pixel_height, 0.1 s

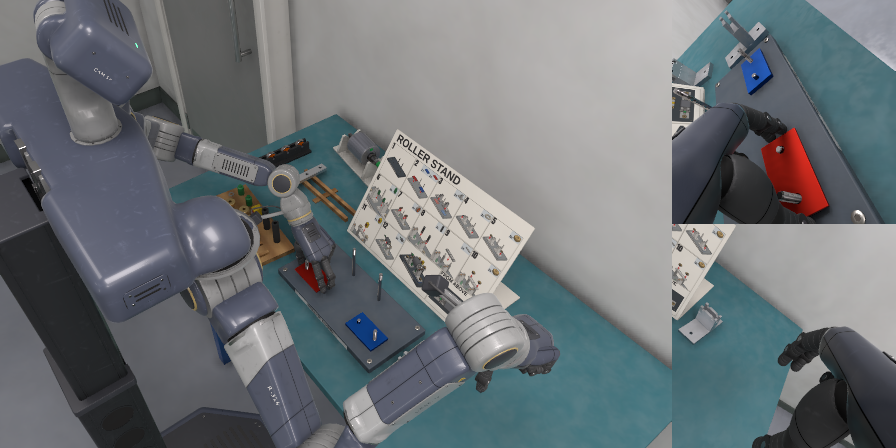R 245 763 457, 0 100 0, 79 0 61, 76, tips 15 1 124, 24 90 125, 6 93 125, -10 40 66, -22 39 60. L -56 1096 910, 2 100 0, -61 1 79, 88, tips 14 2 124, 23 -101 126, 6 -100 125, -11 -43 56, -22 -42 51. Base. Camera 1130, 0 71 70, 100 0 0

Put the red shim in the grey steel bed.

R504366368500500500477t500513500i500488500m500488500r500500500l500500500 L312272035500500500506t501506500i500498499m500495500r500500501l500500500 B500500500
